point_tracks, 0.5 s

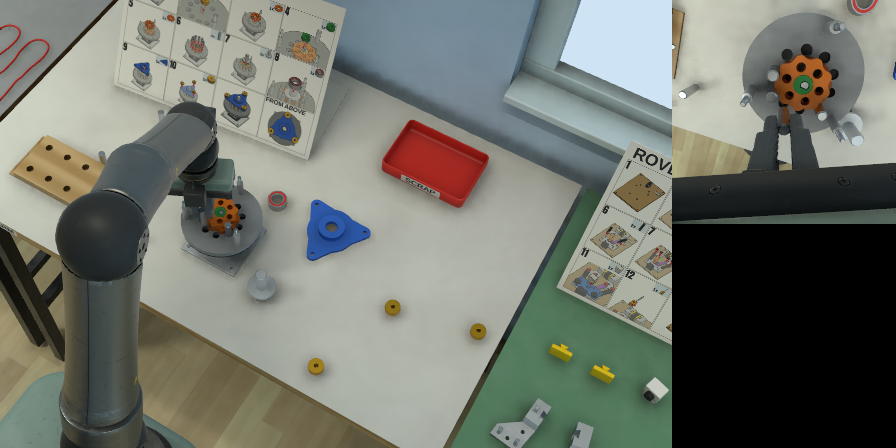R -219 -24 1573, -4 51 86, 100 6 1, 10. Base. Camera 2303, 3 -52 -86
0: (195.3, 167.4, 1.470)
1: (192.5, 207.8, 1.573)
2: (211.0, 209.0, 1.573)
base: (0.000, 0.000, 0.000)

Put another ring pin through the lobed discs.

0: (196.3, 174.7, 1.488)
1: (196.5, 214.4, 1.591)
2: (208.5, 215.1, 1.591)
